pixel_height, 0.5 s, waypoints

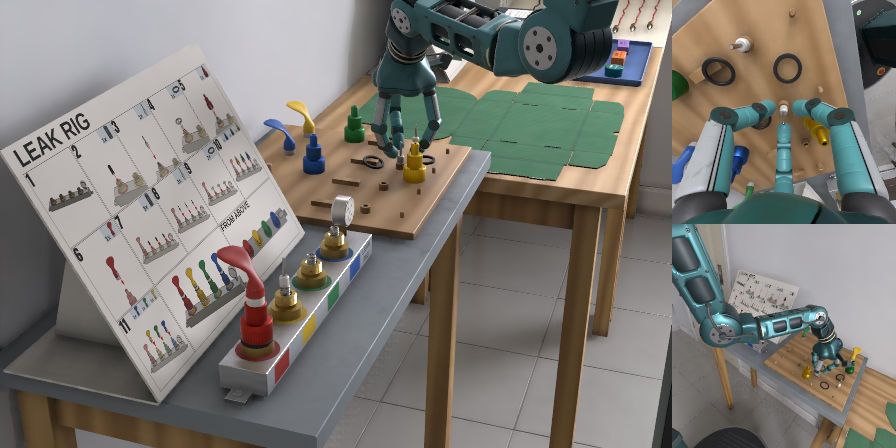R 102 567 1469, 0 100 -1, 21 -1 -98, 24, tips 0 -20 152, 18 10 153, -18 10 152. Base. Camera 605, 0 43 90, 100 0 0

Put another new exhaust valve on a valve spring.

R401152025500500500499t500500500i500500500m500500500 B500500500
